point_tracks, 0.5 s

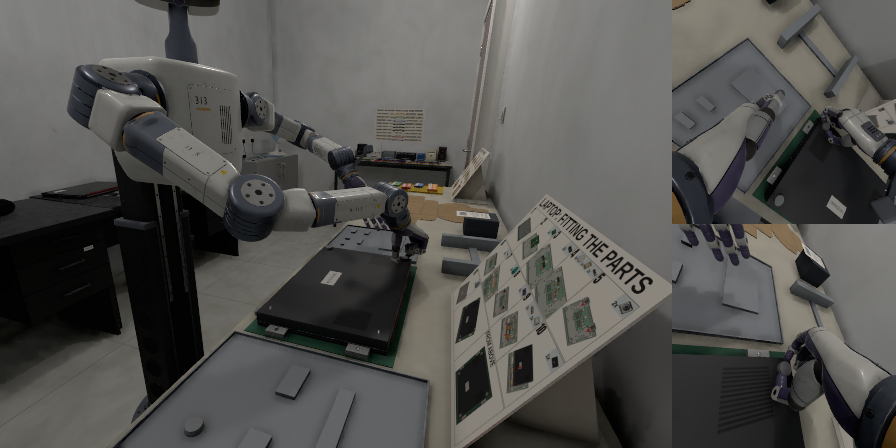R 188 102 899, -1 95 32, 75 -20 63, 12, tips 17 28 107, 18 66 109, 6 45 70, -10 42 62, -21 40 56. L 98 -30 1003, 0 74 -67, -68 -49 -54, 30, tips 56 -104 74, 27 -143 97, 4 -154 102, -18 -145 97, -40 -123 85. Base. Camera 380, 3 -95 -30
0: (406.7, 218.7, 0.861)
1: (399.6, 261.7, 0.889)
2: (406.8, 258.5, 0.909)
3: (0.017, 0.028, 0.107)
4: (0.018, 0.066, 0.109)
5: (0.006, 0.045, 0.070)
6: (-0.010, 0.042, 0.062)
7: (-0.021, 0.040, 0.056)
10: (364.6, 187.5, 1.084)
11: (361.7, 209.3, 0.990)
12: (371.8, 217.4, 1.017)
13: (0.056, -0.104, 0.074)
14: (0.027, -0.143, 0.097)
15: (0.004, -0.154, 0.102)
16: (-0.018, -0.145, 0.097)
17: (-0.040, -0.123, 0.085)
base: (0.000, 0.000, 0.000)

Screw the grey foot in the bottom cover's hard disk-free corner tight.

0: (406.7, 218.7, 0.861)
1: (400.2, 261.4, 0.891)
2: (406.2, 258.8, 0.908)
3: (0.005, 0.032, 0.107)
4: (0.030, 0.061, 0.109)
5: (0.006, 0.045, 0.069)
6: (-0.010, 0.042, 0.061)
10: (364.6, 187.4, 1.084)
11: (361.7, 209.2, 0.990)
12: (371.9, 217.4, 1.017)
13: (0.057, -0.104, 0.074)
15: (0.004, -0.153, 0.103)
16: (-0.018, -0.145, 0.098)
17: (-0.040, -0.122, 0.085)
